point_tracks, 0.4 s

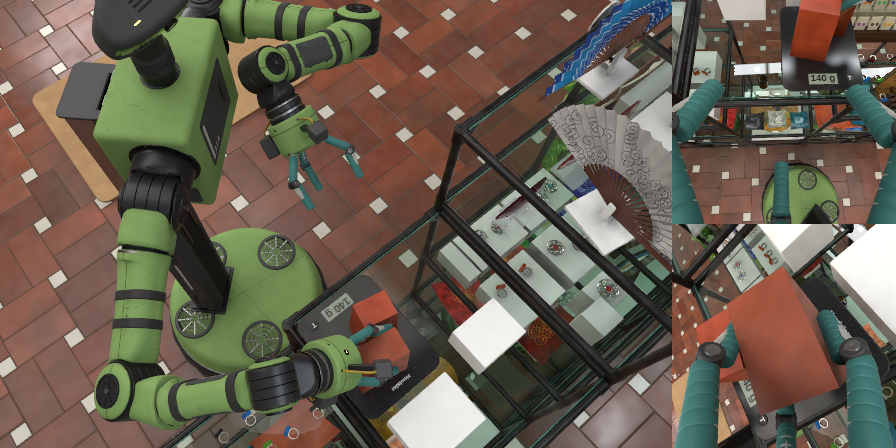R 71 202 960, 67 -4 74, 48 79 -39, 63. L -9 -54 1019, 47 84 27, -54 52 -67, 102. Camera 1077, -3 -43 -90
0: (328.4, 365.4, 0.871)
1: (366.2, 326.8, 0.976)
2: (392.4, 371.7, 0.944)
10: (295.3, 129.1, 0.987)
11: (309.6, 209.0, 0.979)
12: (348.6, 174.6, 1.060)

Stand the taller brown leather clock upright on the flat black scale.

0: (328.3, 365.9, 0.873)
1: (360.2, 317.2, 0.985)
2: (398.7, 383.2, 0.938)
10: (295.2, 129.0, 0.987)
11: (309.4, 208.9, 0.979)
12: (348.5, 174.6, 1.060)
